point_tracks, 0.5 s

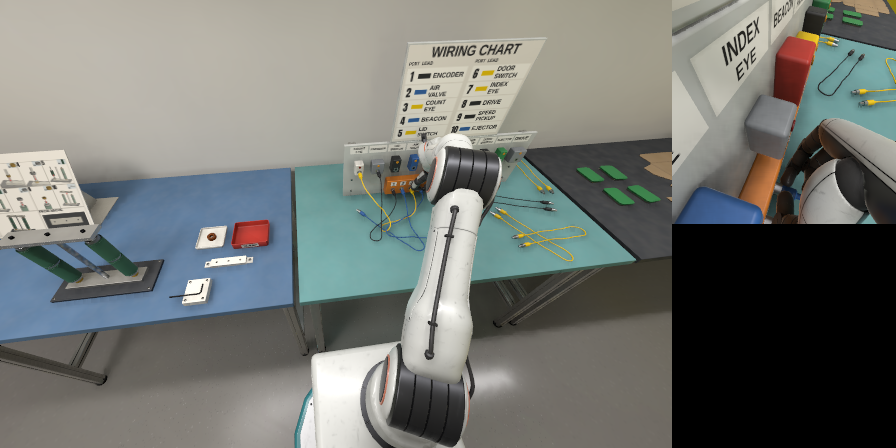R 361 -145 1069, -32 32 89, 95 15 28, 0, tips 22 53 153, 26 81 156, 9 64 89, -15 61 80, -31 60 72. Base. Head -8 49. Camera 1594, 0 -66 -75
0: (437.2, 176.0, 0.962)
1: (416.2, 189.2, 1.066)
2: (420.1, 190.0, 1.072)
3: (0.022, 0.053, 0.153)
4: (0.026, 0.081, 0.156)
5: (0.009, 0.064, 0.089)
6: (-0.015, 0.061, 0.080)
7: (-0.031, 0.060, 0.072)
base: (0.000, 0.000, 0.000)
head: (-0.135, 0.849)

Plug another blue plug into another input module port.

0: (436.8, 176.5, 0.962)
1: (415.8, 189.6, 1.067)
2: (419.8, 190.5, 1.072)
3: (0.027, 0.068, 0.146)
4: (0.029, 0.065, 0.148)
5: (0.010, 0.064, 0.089)
6: (-0.015, 0.062, 0.079)
head: (-0.133, 0.849)
